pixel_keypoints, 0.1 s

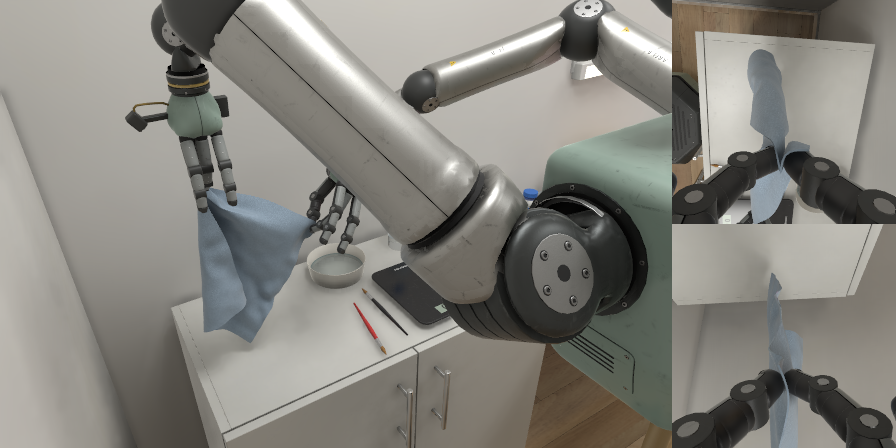R -39 -3 925, -57 81 10, 48 43 -76, 0, tips 0 -9 146, 23 78 145, 0 7 148, -23 77 145. L -217 -73 804, -1 85 53, -47 -47 75, 0, tips 0 9 145, 23 -77 145, 0 -7 147, -23 -78 145. Camera 1510, -5 -87 -49

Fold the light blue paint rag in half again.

R510400505474476510479483510t500522488i500500500m500470482r500500500 L350341519358440519362449515t500483492i500499500m500526485r500500500
